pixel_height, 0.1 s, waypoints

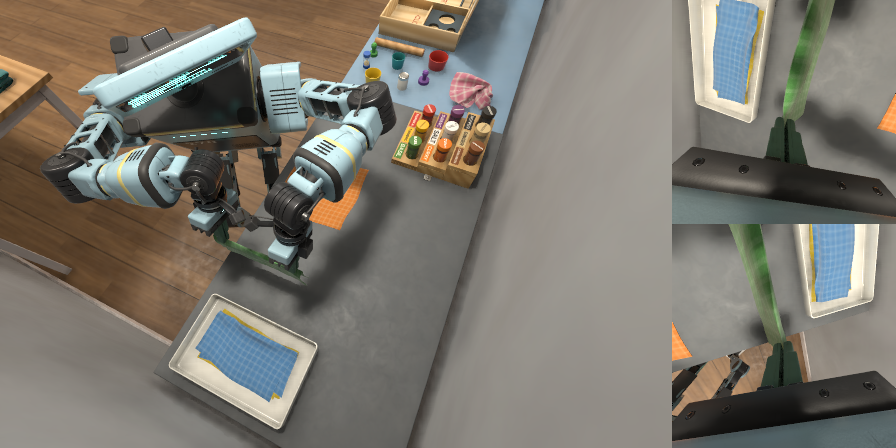R -313 732 336, -11 96 -24, -40 -26 -88, 2. L -133 732 255, -11 97 -24, 40 26 88, 2. Base. Camera 927, -4 89 45, 100 4 0

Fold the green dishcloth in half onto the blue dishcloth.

R222237193502500500501 L292267193502500500501 B594471500
